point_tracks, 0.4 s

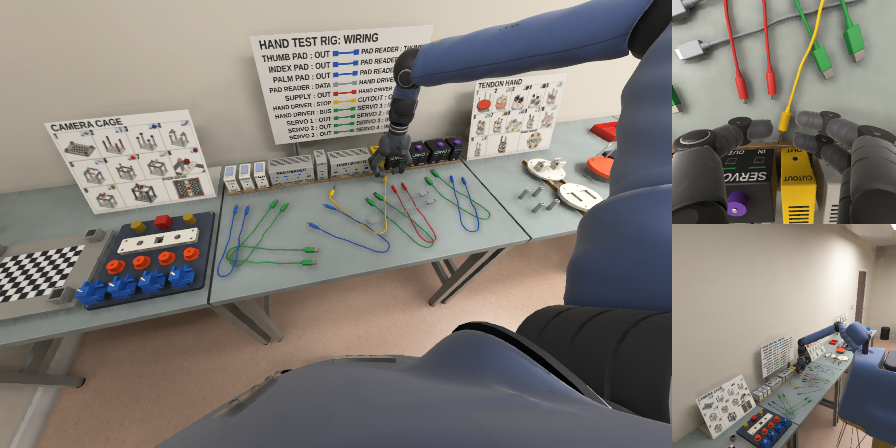R 202 -197 875, 0 61 79, -99 8 -6, 24, tips 0 -24 159, 15 23 160, -15 22 160. Base. Head -12 52. Camera 618, 0 -61 -79
0: (393.0, 145.4, 0.780)
1: (392.2, 172.2, 0.876)
2: (381.1, 173.0, 0.873)
3: (0.000, -0.024, 0.159)
4: (0.015, 0.023, 0.160)
5: (-0.015, 0.022, 0.160)
base: (0.000, 0.000, 0.000)
head: (-0.208, 0.907)

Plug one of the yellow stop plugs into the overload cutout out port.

0: (392.1, 148.3, 0.787)
1: (391.6, 174.6, 0.883)
2: (380.7, 175.4, 0.881)
3: (0.000, -0.024, 0.158)
5: (-0.015, 0.022, 0.161)
